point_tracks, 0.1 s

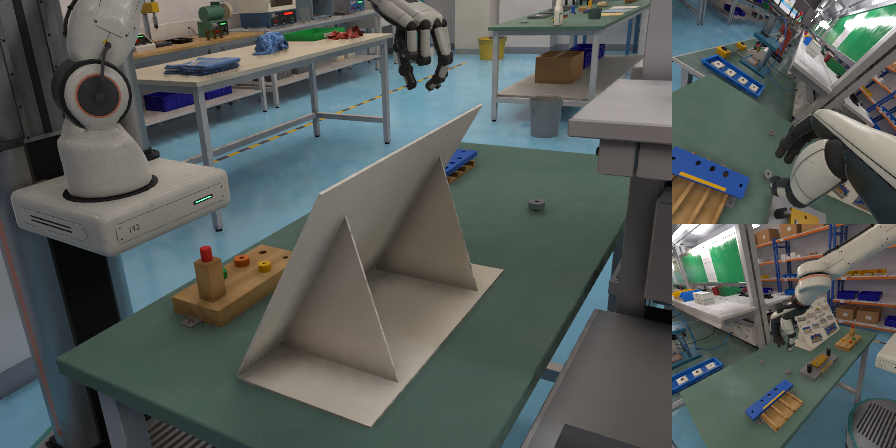R 179 -299 1317, 10 94 33, 74 16 -65, 32, tips 21 39 176, 33 93 177, 9 93 178, -14 57 94, -30 55 84. Base. Camera 465, -7 -92 -37
0: (418.4, 18.7, 1.277)
1: (411.0, 79.0, 1.334)
2: (432.0, 79.2, 1.300)
3: (0.021, 0.039, 0.176)
4: (0.033, 0.093, 0.177)
5: (0.009, 0.093, 0.178)
6: (-0.014, 0.057, 0.094)
7: (-0.030, 0.055, 0.084)
base: (0.000, 0.000, 0.000)

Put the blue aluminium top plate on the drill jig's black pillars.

0: (430.3, 19.3, 1.316)
1: (423.5, 78.0, 1.372)
2: (445.2, 77.4, 1.341)
6: (-0.014, 0.057, 0.093)
7: (-0.030, 0.056, 0.084)
